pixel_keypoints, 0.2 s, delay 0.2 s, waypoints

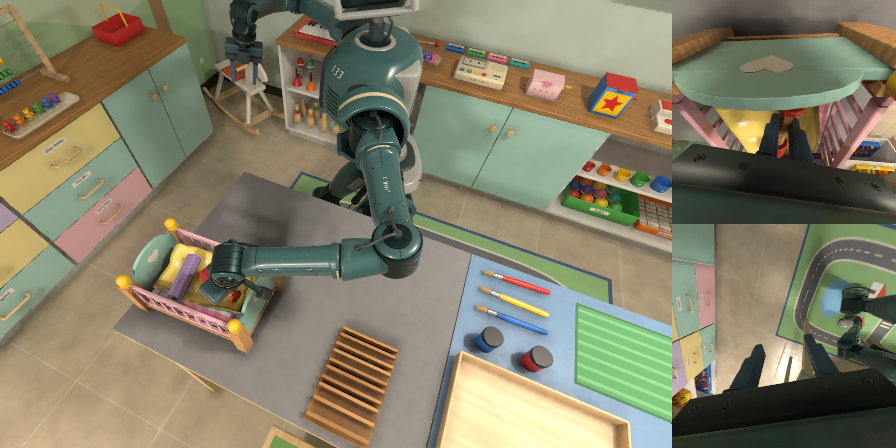R -304 -481 1136, -21 59 78, 97 4 23, 55. L -258 151 801, -31 39 87, -58 64 -50, 14. Base. Camera 846, 4 -59 -81

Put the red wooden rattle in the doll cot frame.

R408229500 L391575503386601505394588501 B500500500
